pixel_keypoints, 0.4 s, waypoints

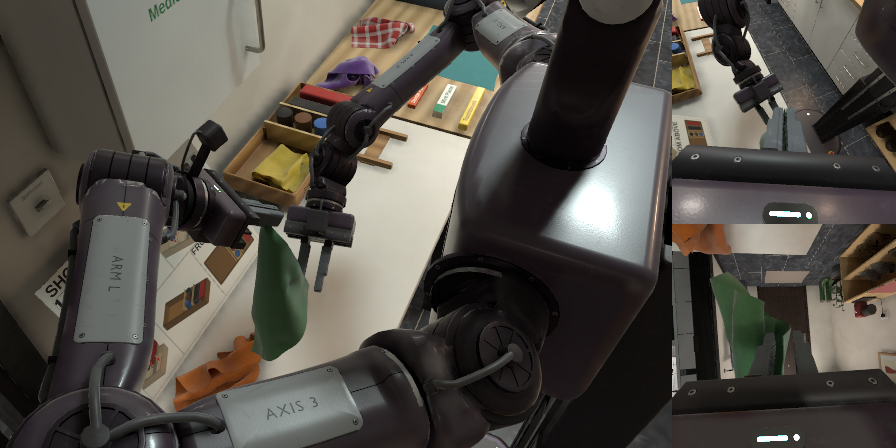R -44 96 961, -19 95 -23, 98 16 -14, 20. L -88 -11 794, 63 10 77, 60 57 -56, 3. Base. Camera 1781, 0 -67 -74

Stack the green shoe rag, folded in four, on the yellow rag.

R486482500462583499483589500 L363469500440494498429478502 B500500500
